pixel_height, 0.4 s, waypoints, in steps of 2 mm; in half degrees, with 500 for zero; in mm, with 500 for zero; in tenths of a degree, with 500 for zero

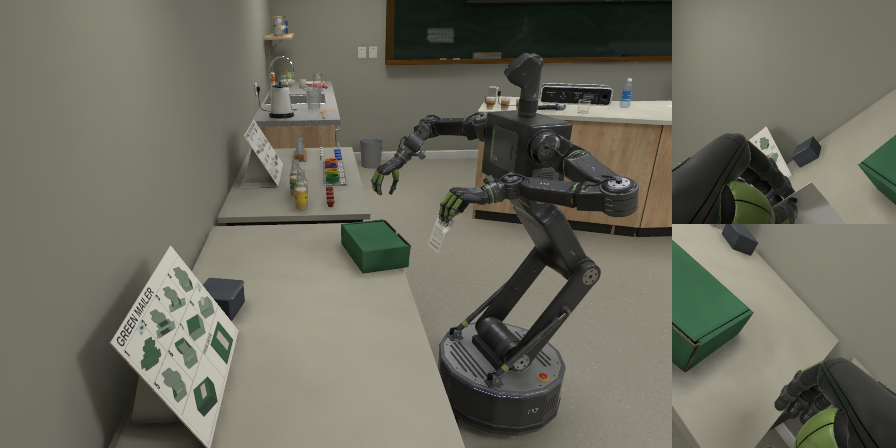R 191 668 1978, -12 99 -5, -91 -13 -39, 35, tips 15 22 124, 21 71 125, 4 72 125, -12 73 122, -27 74 110. L 327 589 1496, -60 80 -8, 79 60 9, 0, tips 14 -42 123, 19 -52 124, 3 -51 125, -12 -44 120, -27 -49 109. Base. Camera 1610, 0 38 93, 100 1 0

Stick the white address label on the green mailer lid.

R384191470500500500501t500500500i500500500m500500500r500500500l500500500 L442217509501500500500t499481492i501510496m502508496r500500500l500499500 B501501500
